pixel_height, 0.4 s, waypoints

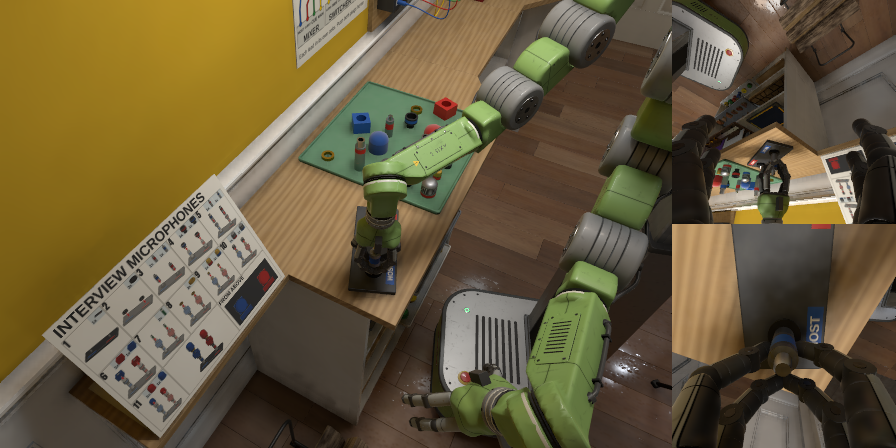R 91 874 637, -1 100 0, 100 1 -9, 18, tips 18 -17 146, 18 17 146, -18 4 146, -18 -6 146. L 193 765 295, -18 87 47, -94 0 -35, 126, tips 18 74 147, 18 -74 147, -18 -74 147, -18 74 147. Base. Camera 946, 0 76 65, 100 0 0

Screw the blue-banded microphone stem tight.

R371262070500536500486t500518492i499475489m500475485r500524486 L453394181500501501500 B500500500
